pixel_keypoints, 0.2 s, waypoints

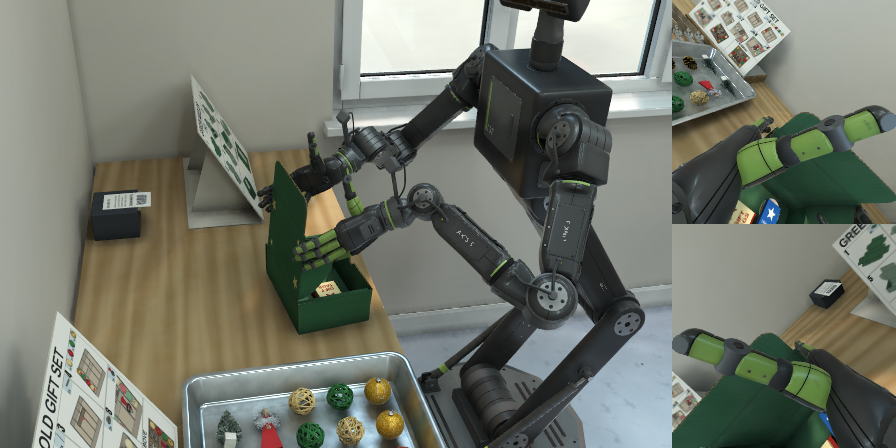R -82 -45 1600, -30 72 -63, -89 2 45, 96, tips 122 2 32, 26 143 98, 7 141 114, -17 138 104, -26 63 112. L -34 1 1523, -74 -5 67, 55 -61 56, 96, tips 122 -1 32, 26 -141 99, 6 -140 113, -17 -140 103, -31 -107 101. Base. Camera 1791, 2 -86 -51

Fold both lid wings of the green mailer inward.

R481414494485469493439471496t499499499i501505493m499500500r501495506l502501500 L526503501496474500466523503t500501500i500500500m500500500r500500500l500501501
